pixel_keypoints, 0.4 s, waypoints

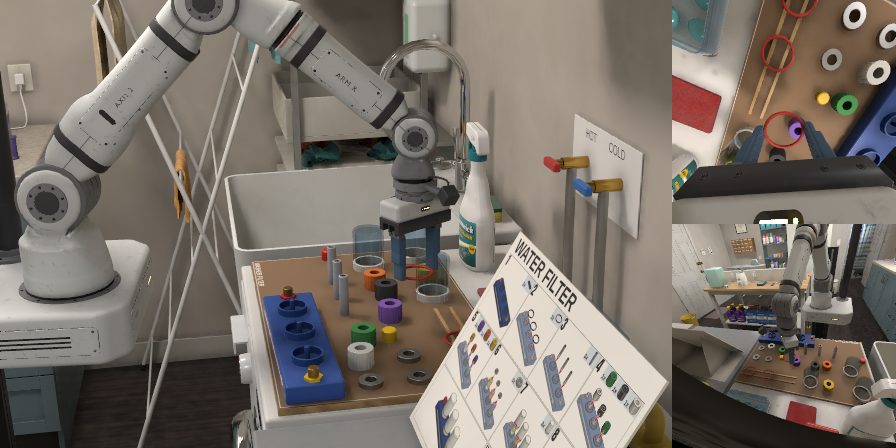R 130 70 1612, 4 94 33, -80 22 -55, 57. Base. Camera 708, -3 -94 -33

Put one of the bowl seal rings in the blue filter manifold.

R481459500498555501478576493 B500500500
